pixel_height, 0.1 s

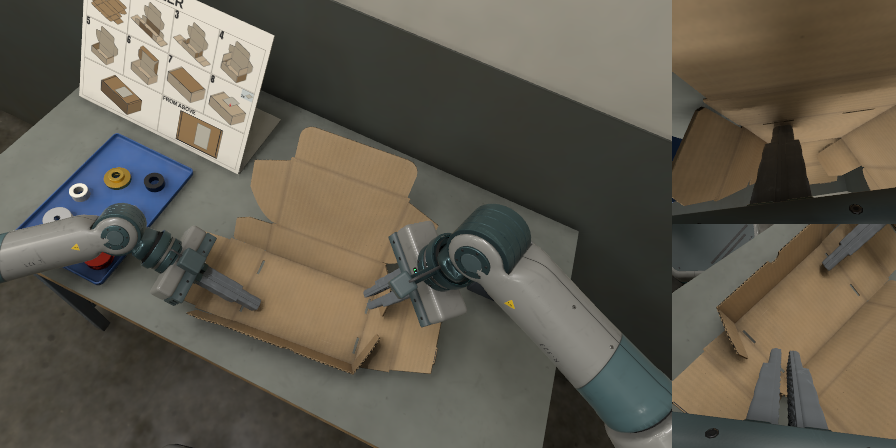R 155 648 241, -28 96 9, -33 -18 93, 8. L -46 787 270, 82 50 -27, 31 0 95, 0. Camera 806, 12 86 49, 99 -14 0

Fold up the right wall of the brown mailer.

R364298140495521507501 L250306000500500505501
